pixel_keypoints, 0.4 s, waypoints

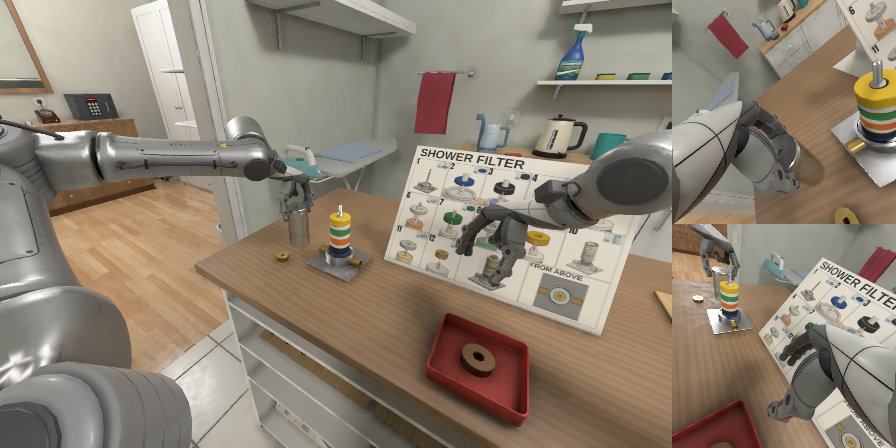R 252 67 461, -26 86 44, -8 -47 88, 68, tips 12 9 134, 26 92 136, 7 93 136, -11 43 71. L -104 -35 705, 2 87 49, -58 41 -70, 54, tips 12 -13 134, 26 -83 136, 6 -83 136, -11 -44 71. Head 35 28. Camera 1281, 0 -88 -47

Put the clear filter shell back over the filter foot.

R677464501654579500628534501t500500500i500500500m500499500r500500499 L456413496453483505468472488t501481498i499508498m500509497r500500497 E499500
